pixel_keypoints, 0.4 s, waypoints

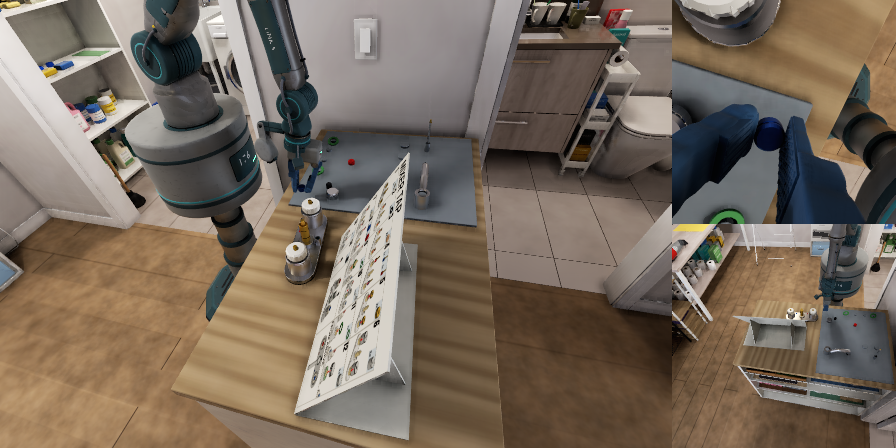R -107 -107 907, -8 68 73, -98 -20 8, 21. Base. Camera 615, -8 -71 -70

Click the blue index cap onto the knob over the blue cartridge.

R461373462467431466456428465
